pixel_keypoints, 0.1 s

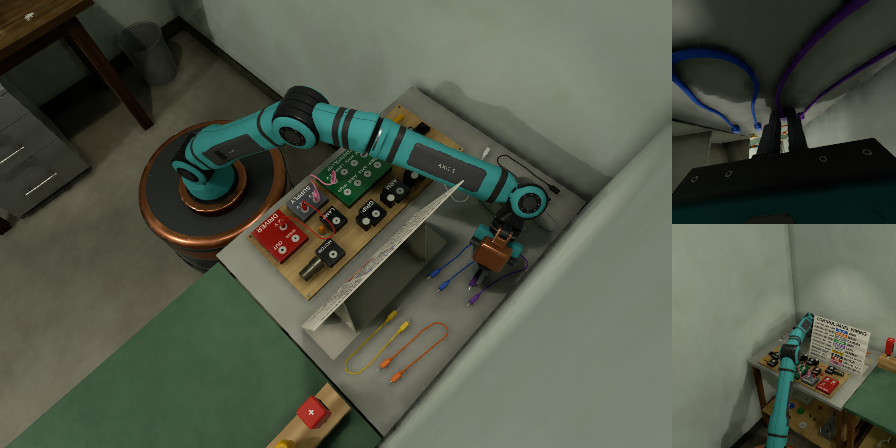R 348 132 1035, -37 86 36, 83 48 -30, 11. Camera 1019, -7 -43 -90

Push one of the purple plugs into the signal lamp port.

R664516498636573496643580499
